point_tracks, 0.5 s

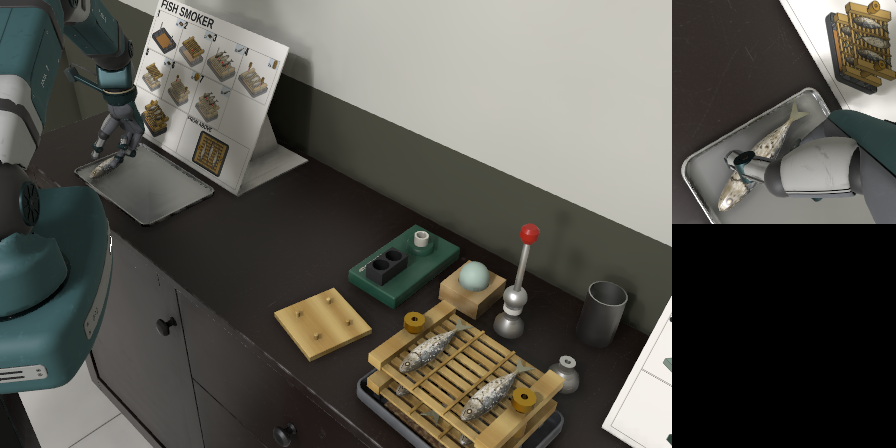R -448 -123 1366, -29 96 5, 37 6 93, 0, tips 63 38 116, 20 47 121, 5 40 64. Base. Camera 1597, 1 -80 -60
0: (131.0, 105.5, 1.360)
1: (111.6, 161.8, 1.356)
2: (118.2, 163.2, 1.375)
3: (0.063, 0.038, 0.116)
4: (0.020, 0.047, 0.121)
5: (0.005, 0.040, 0.064)
base: (0.000, 0.000, 0.000)

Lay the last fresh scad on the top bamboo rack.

0: (132.2, 109.6, 1.365)
1: (112.8, 165.6, 1.361)
2: (119.4, 167.0, 1.380)
4: (0.021, 0.048, 0.122)
